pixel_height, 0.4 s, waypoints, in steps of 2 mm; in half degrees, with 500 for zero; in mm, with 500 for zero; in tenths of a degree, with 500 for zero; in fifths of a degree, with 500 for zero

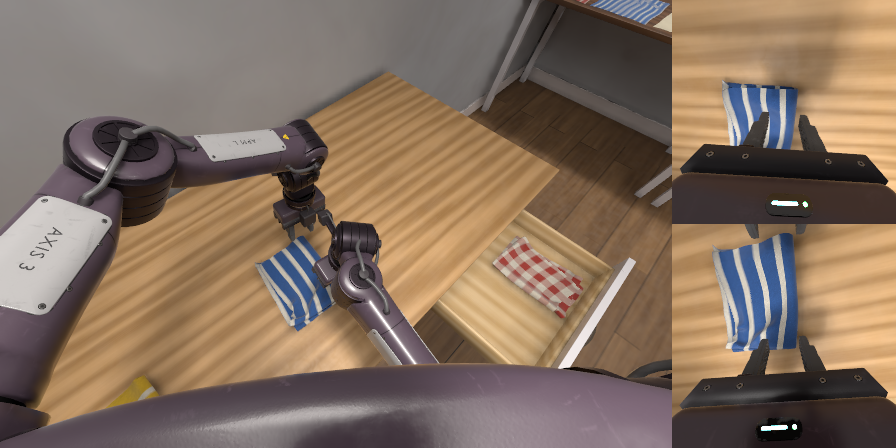R -6 669 287, -18 98 12, 81 8 58, 43. L -88 669 408, -7 100 -5, 82 8 57, 43. Base. Head -6 57. Camera 1587, 0 84 54, 100 0 0

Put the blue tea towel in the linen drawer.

R333285421500501500500 L303242420501501500500 B500500500
